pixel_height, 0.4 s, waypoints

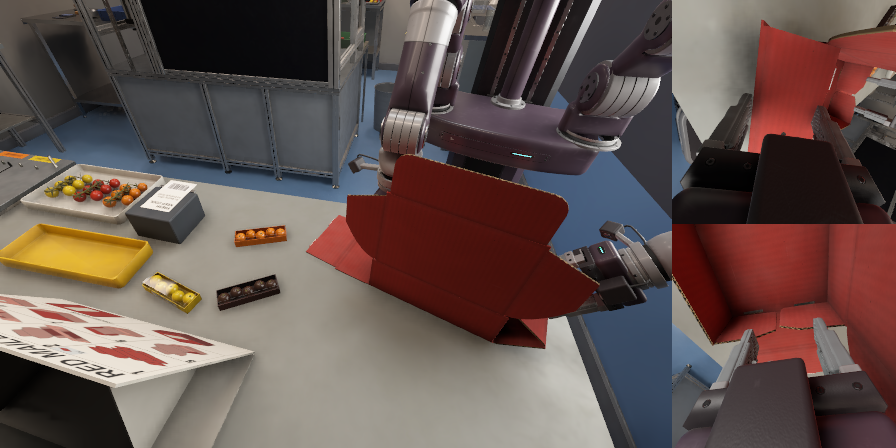R 108 440 449, 0 100 -1, -49 -1 -87, 69. L 364 449 310, -67 73 15, -64 -67 38, 75. Base. Camera 527, 0 68 74, 100 0 0

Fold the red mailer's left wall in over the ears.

R386235079501500499501 L523280092500500500493 B500500500
